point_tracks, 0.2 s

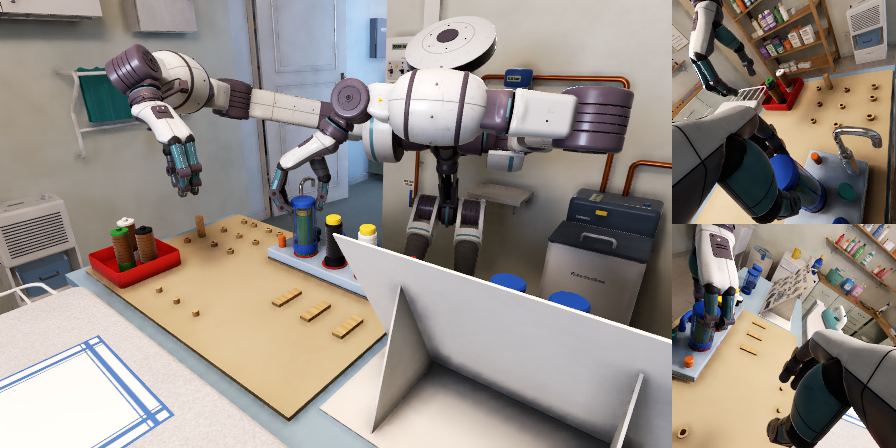R -325 -88 877, 3 92 38, 63 28 -72, 55, tips 21 21 153, 30 96 155, 6 95 155. L -74 -45 941, 3 93 37, 99 -7 10, 46, tips 23 -23 153, 30 -91 154, 6 -90 154. Base. Camera 479, -2 -92 -38
0: (171.7, 124.1, 0.832)
1: (175.4, 178.1, 0.904)
2: (188.3, 185.4, 0.850)
3: (0.021, 0.021, 0.153)
4: (0.030, 0.096, 0.155)
5: (0.006, 0.095, 0.155)
10: (299.1, 150.8, 0.896)
11: (316.8, 202.4, 0.944)
12: (287.5, 204.2, 0.938)
13: (0.023, -0.023, 0.153)
14: (0.030, -0.091, 0.154)
15: (0.006, -0.090, 0.154)
base: (0.000, 0.000, 0.000)

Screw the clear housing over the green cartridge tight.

0: (171.8, 123.7, 0.831)
1: (175.4, 177.8, 0.904)
2: (188.4, 185.1, 0.850)
3: (0.021, 0.020, 0.153)
10: (299.1, 151.1, 0.893)
11: (313.2, 204.0, 0.935)
12: (290.9, 203.2, 0.943)
13: (0.024, -0.052, 0.146)
14: (0.029, -0.071, 0.150)
15: (0.006, -0.080, 0.151)
